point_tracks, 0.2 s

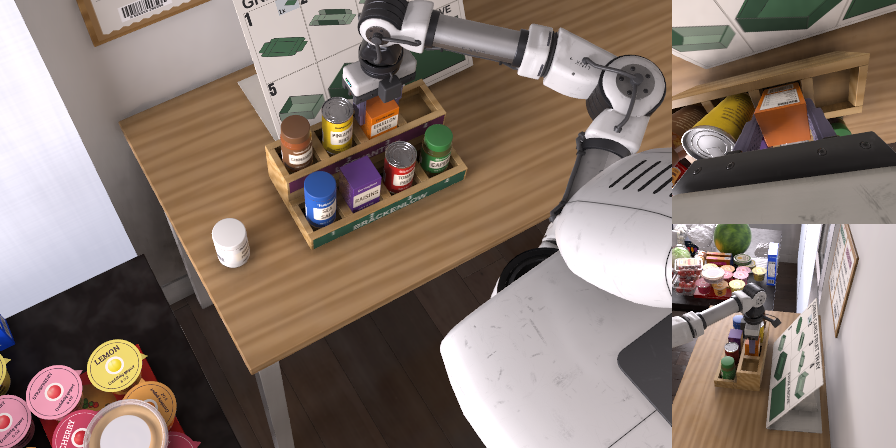R 70 -196 1378, 0 47 88, 88 -41 22, 54. Base. Camera 2067, 0 -48 -88
0: (379.1, 62.9, 1.273)
1: (356.8, 116.7, 1.370)
2: (394.5, 100.2, 1.386)
base: (0.000, 0.000, 0.000)

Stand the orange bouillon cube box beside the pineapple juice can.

0: (378.3, 65.4, 1.278)
1: (357.2, 118.4, 1.376)
2: (392.7, 102.9, 1.391)
